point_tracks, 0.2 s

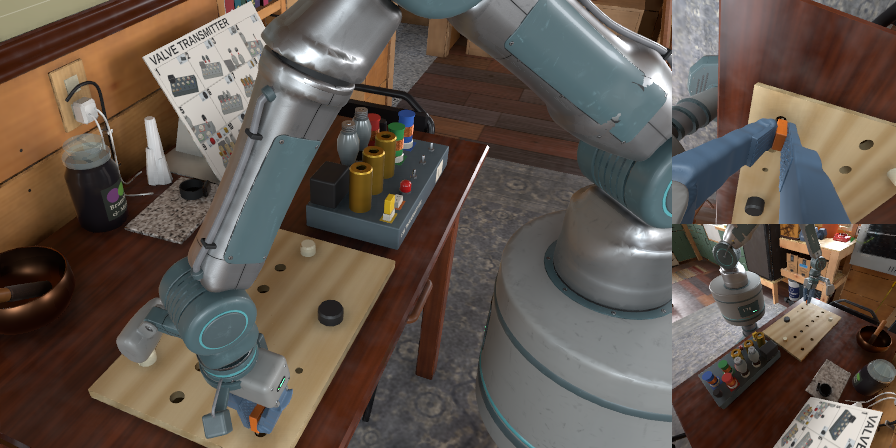R -104 244 758, 9 67 73, -91 -24 33, 11. Camera 696, 0 -80 -59
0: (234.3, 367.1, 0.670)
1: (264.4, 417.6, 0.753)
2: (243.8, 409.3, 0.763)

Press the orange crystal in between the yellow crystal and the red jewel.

0: (234.0, 361.7, 0.663)
1: (260.9, 411.7, 0.748)
2: (247.3, 406.2, 0.755)
